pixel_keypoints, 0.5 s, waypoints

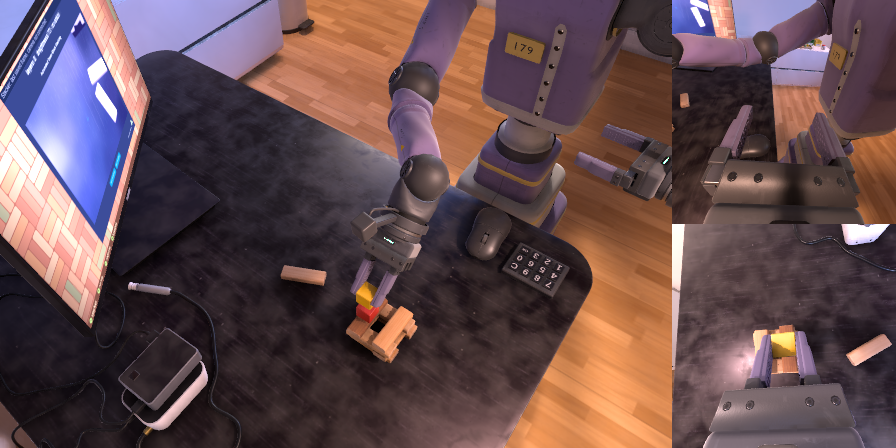R 46 96 695, -42 89 18, -79 -45 40, 24. L 370 -109 693, -70 -49 52, 71 -57 41, 68. Camera 1459, -5 -62 -78

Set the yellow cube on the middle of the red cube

R568498519537614526526603511 L849441500775361500744408500
